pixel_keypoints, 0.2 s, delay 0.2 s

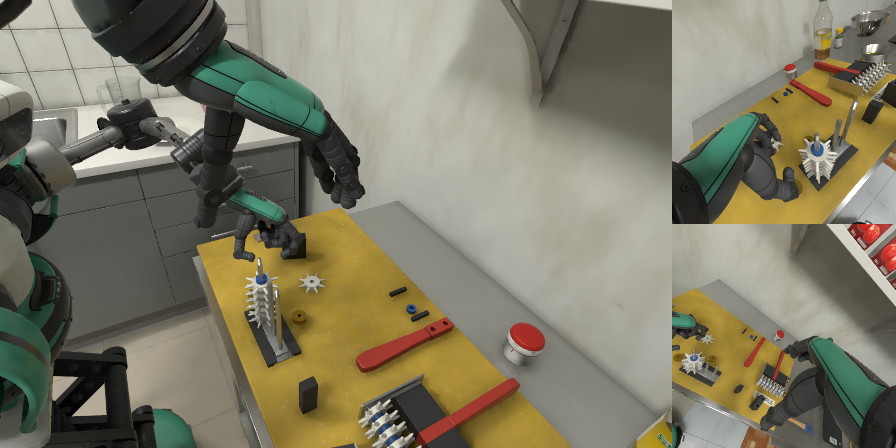R -55 -22 326, -6 80 59, 87 -25 42, 96, tips 15 -12 123, 21 106 124, 4 106 125, -13 107 122, -28 104 102. L -122 67 666, 1 97 26, -98 6 -19, 27, tips 16 -17 108, 16 -76 108, 6 -44 72, -10 -40 63, -22 -40 57. Base. Camera 613, 6 -80 -59

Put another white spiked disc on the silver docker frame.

R432243500 L468471579445552596468564560t499501499i500499500m500500501r500500503l500500501 B500500500
